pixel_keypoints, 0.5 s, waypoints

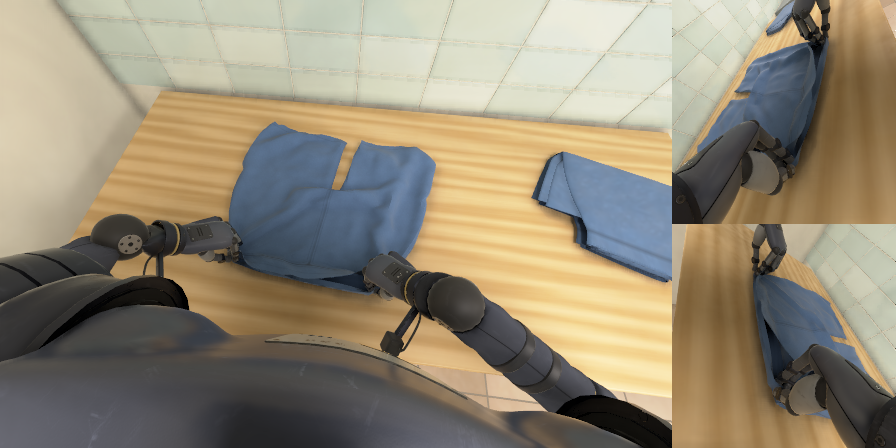R 85 137 585, 0 46 89, -66 -67 34, 0, tips 17 40 124, 22 54 127, 7 50 126, -13 50 122, -28 51 110. L -238 73 621, 0 45 89, -86 45 -23, 0, tips 17 -38 123, 22 -53 126, 5 -47 125, -13 -50 122, -28 -51 109. Base. Head 14 63. Camera 1412, 0 -45 -89

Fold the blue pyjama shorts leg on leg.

R552569494553610483532577508t498480501i499518499m496529497r500523499l500524499 L369510498380553491403535505t498517501i499480499m499475500r500477499l501476499 B500500500
